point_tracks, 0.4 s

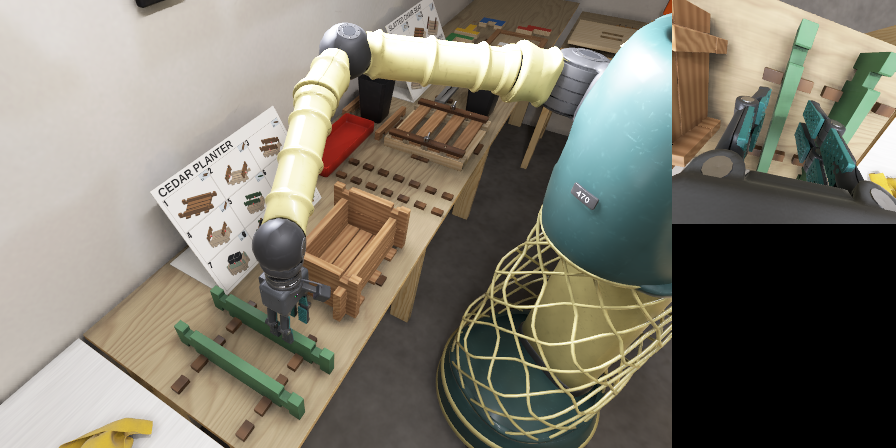R -93 197 860, 0 70 71, -52 60 -60, 42. Camera 854, 0 -71 -71
0: (284.0, 284.9, 0.774)
1: (297.7, 309.7, 0.878)
2: (279.5, 332.6, 0.841)

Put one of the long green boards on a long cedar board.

0: (286.1, 299.2, 0.807)
1: (298.5, 322.1, 0.910)
2: (282.0, 343.4, 0.875)
